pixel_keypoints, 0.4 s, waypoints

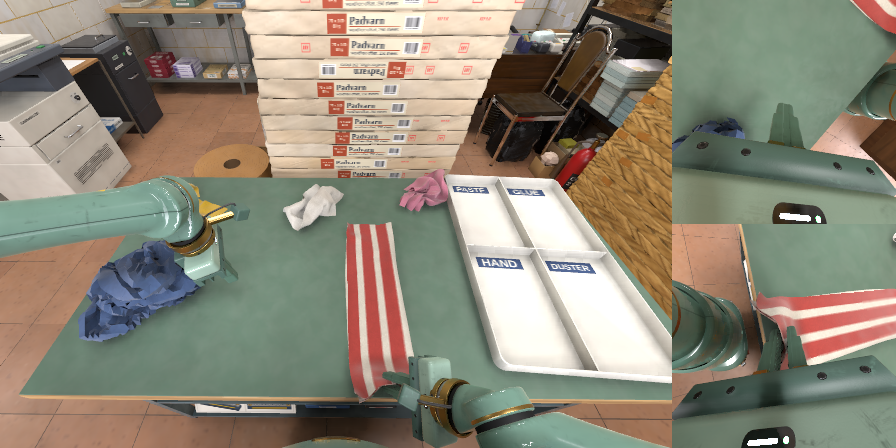R 101 292 504, -49 25 83, 1 -96 29, 10. L -210 103 547, 16 62 77, 33 70 -63, 0. Base. Head 0 48. Camera 1458, 0 -67 -74

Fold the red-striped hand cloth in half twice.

R610712468556724455555701461 L362524500 B500500500 E500500
